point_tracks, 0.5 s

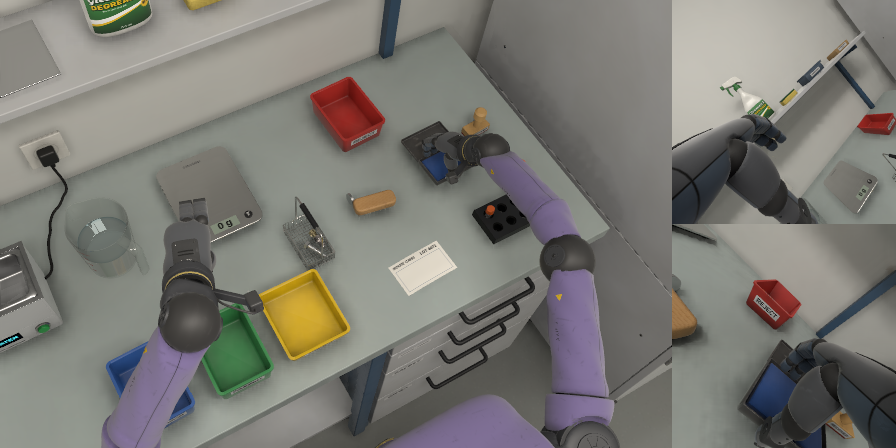R 234 -134 1630, -4 45 89, -51 -78 37, 67, tips 16 -1 106, 26 81 107, 7 81 107. L -195 27 1047, -12 5 99, 17 99 -3, 83, tips 16 11 104, 26 -92 107, 7 -92 107. Camera 1393, 4 -49 -87
0: (449.5, 133.1, 1.523)
1: (450.7, 177.8, 1.614)
2: (428.8, 148.7, 1.646)
3: (0.016, -0.001, 0.106)
4: (0.026, 0.081, 0.107)
5: (0.007, 0.081, 0.107)
10: (193.8, 239.1, 0.928)
11: (205.2, 276.9, 1.045)
12: (193.6, 206.4, 1.049)
13: (0.016, 0.011, 0.104)
14: (0.026, -0.092, 0.107)
15: (0.007, -0.092, 0.107)

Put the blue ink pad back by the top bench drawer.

0: (450.5, 132.7, 1.523)
1: (449.6, 174.7, 1.618)
2: (431.5, 150.5, 1.644)
3: (0.018, 0.027, 0.105)
4: (0.026, 0.061, 0.105)
5: (0.007, 0.069, 0.106)
10: (193.6, 239.3, 0.928)
11: (205.1, 277.0, 1.046)
12: (193.5, 206.5, 1.049)
13: (0.017, 0.011, 0.104)
